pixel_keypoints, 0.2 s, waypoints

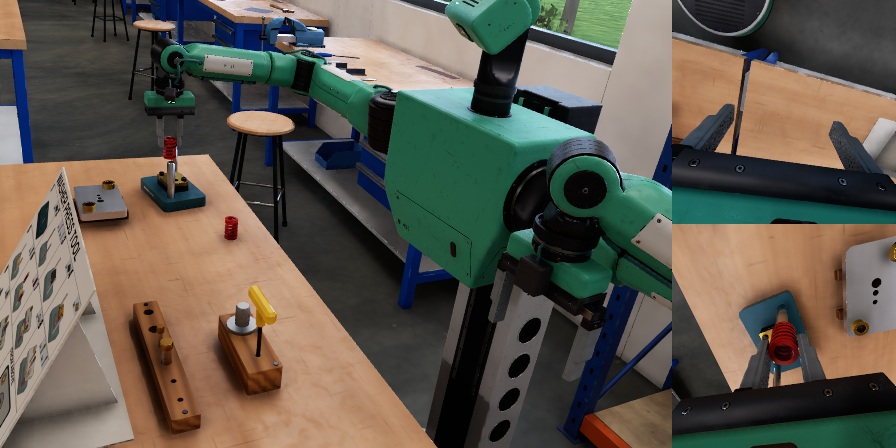R -409 -202 1552, -11 89 43, -90 9 -42, 30. L 235 137 751, -11 89 43, 51 43 -75, 110. Base. Camera 1592, 11 -89 -43

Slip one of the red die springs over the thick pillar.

R335305501339377497331377505 L721538500 B500500500
